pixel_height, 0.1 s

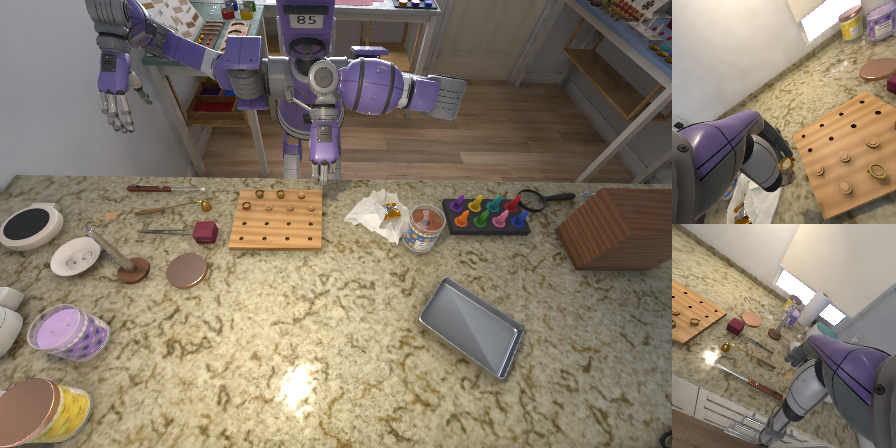R -491 487 680, 1 100 0, -7 0 -100, 96, tips 15 -12 123, 21 106 124, 4 106 125, -13 107 122. L -21 557 544, 0 100 0, -8 0 100, 15, tips 15 -31 124, 23 -60 125, 6 -61 125, -10 -43 56. Base. Camera 694, 3 82 58, 100 -4 0

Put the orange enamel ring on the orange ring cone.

R138113207500500500500t500500500 L345173142500498500485t501491497i499505498m500504498r500501500 B500500500
